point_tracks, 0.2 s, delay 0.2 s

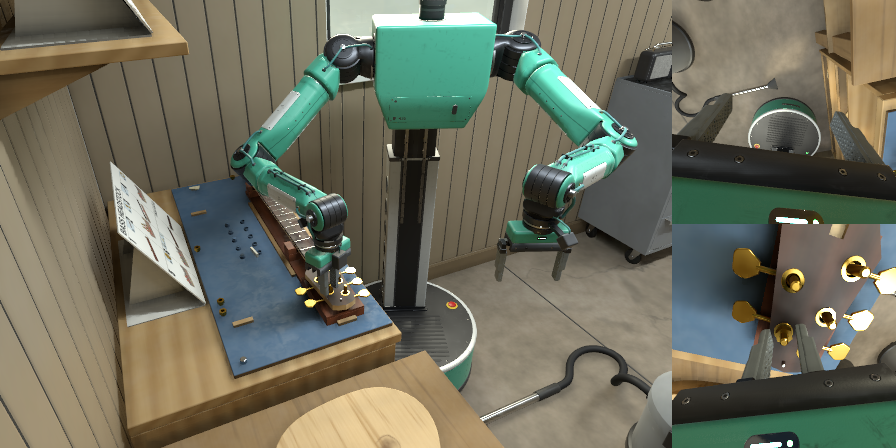R -16 151 1185, 2 85 53, 65 -41 64, 26. L 404 106 1028, 2 85 53, -100 2 1, 110. Base. Camera 833, -2 -85 -52
0: (326.9, 244.3, 1.122)
1: (322.0, 289.9, 1.170)
2: (334.4, 280.5, 1.200)
10: (537.9, 224.8, 0.965)
11: (495.6, 273.5, 1.029)
12: (557.6, 272.7, 1.027)
base: (0.000, 0.000, 0.000)

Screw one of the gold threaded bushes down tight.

0: (327.4, 243.9, 1.123)
1: (326.7, 291.0, 1.166)
2: (330.1, 279.3, 1.204)
10: (538.0, 224.7, 0.965)
11: (495.7, 273.5, 1.029)
12: (557.7, 272.6, 1.027)
